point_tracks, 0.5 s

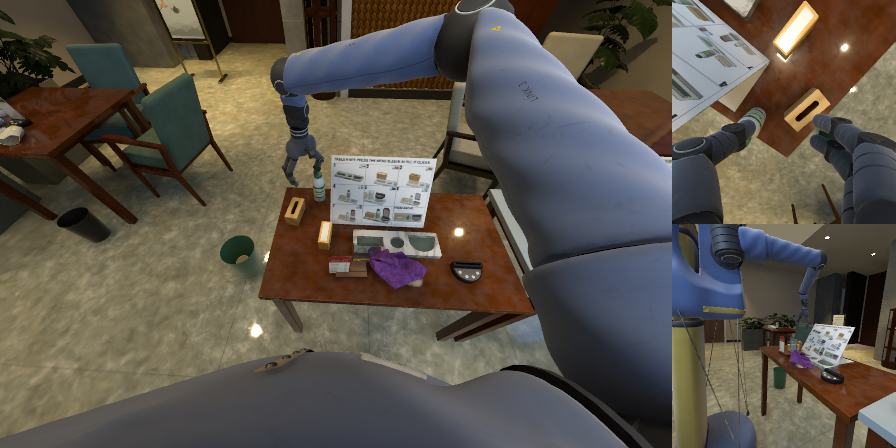R -123 -193 893, 0 61 80, -85 41 -32, 73, tips 0 -49 176, 15 47 178, -15 47 178. Base. Camera 1587, 0 -59 -80
0: (300.6, 148.3, 0.798)
1: (314.5, 170.5, 0.908)
2: (293.5, 178.6, 0.878)
3: (0.000, -0.049, 0.176)
4: (0.015, 0.047, 0.178)
5: (-0.015, 0.047, 0.178)
base: (0.000, 0.000, 0.000)

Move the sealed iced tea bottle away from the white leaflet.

0: (309.5, 139.6, 0.862)
1: (321.8, 161.3, 0.972)
2: (301.8, 167.9, 0.946)
3: (0.000, -0.049, 0.177)
